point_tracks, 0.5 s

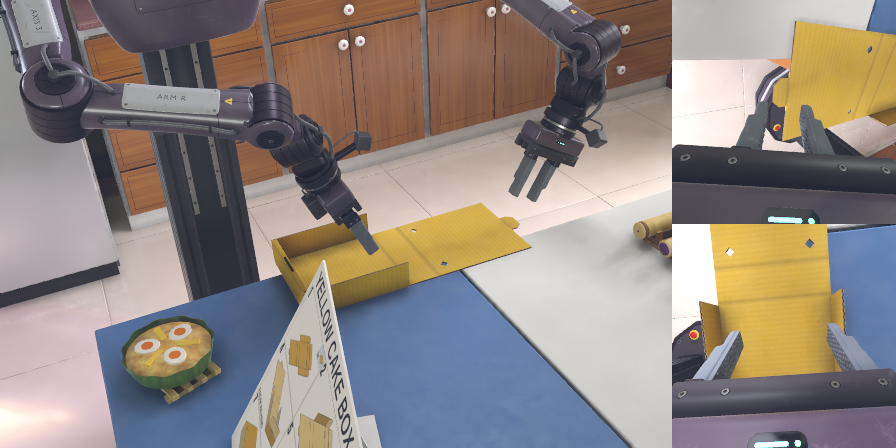R 38 13 1284, 47 66 59, 35 47 -81, 89. L 340 -59 1394, -38 86 33, -85 -19 -49, 34. Base. Camera 1534, -9 -85 -53
0: (322.9, 180.7, 1.214)
1: (345.8, 215.4, 1.329)
2: (370.7, 246.7, 1.240)
10: (555.6, 130.3, 1.355)
11: (512.9, 187.2, 1.381)
12: (534.7, 193.5, 1.407)
base: (0.000, 0.000, 0.000)

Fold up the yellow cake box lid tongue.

0: (324.8, 189.0, 1.222)
1: (347.3, 222.8, 1.336)
2: (372.2, 254.4, 1.247)
10: (556.1, 135.6, 1.361)
11: (512.1, 191.1, 1.385)
12: (533.3, 198.2, 1.412)
